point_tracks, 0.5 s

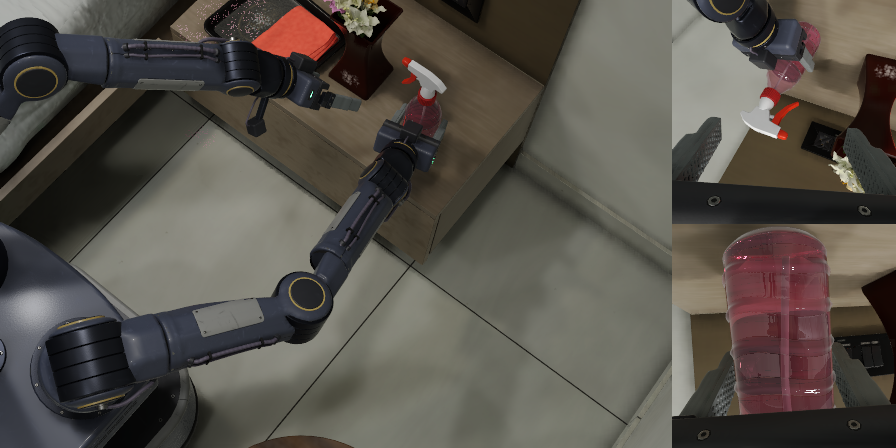R 166 -201 2025, 37 -59 71, -91 -39 15, 70. L -6 -226 1793, 65 6 76, -64 -49 59, 100. Camera 2217, 3 -41 -91
0: (401.4, 152.0, 1.939)
1: (443.9, 126.8, 2.018)
2: (400.4, 108.8, 2.031)
10: (282.6, 78.3, 1.702)
11: (309.2, 75.5, 1.828)
12: (354.5, 104.7, 1.757)

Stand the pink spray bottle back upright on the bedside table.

0: (401.3, 151.8, 1.939)
1: (451.3, 129.7, 2.016)
2: (392.9, 105.6, 2.033)
